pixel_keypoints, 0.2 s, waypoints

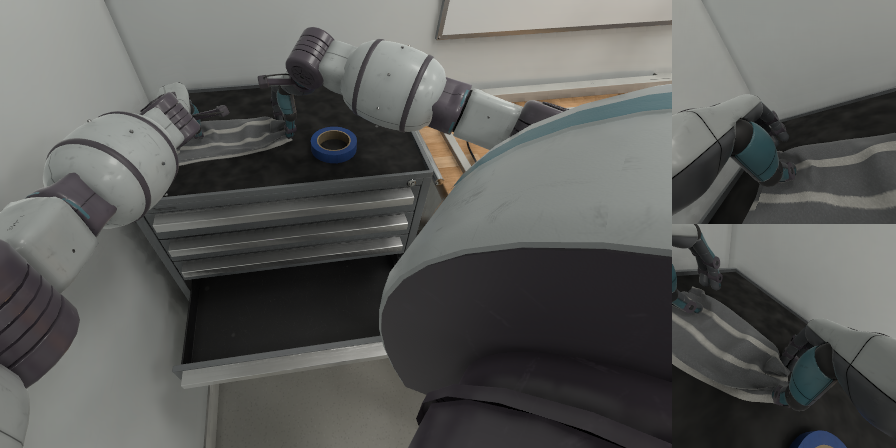R -129 -256 915, -10 64 76, -36 -73 58, 40, tips 22 27 153, 30 88 154, 6 87 154. L -361 -256 898, -7 19 98, 47 87 -14, 42, tips 22 -26 153, 30 -89 155, 6 -89 154. Camera 1517, 0 -64 -77

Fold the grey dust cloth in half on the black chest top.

R448283512451357514446340508t500500501i500500500m500500500 L338312507363364508352329507t499502501
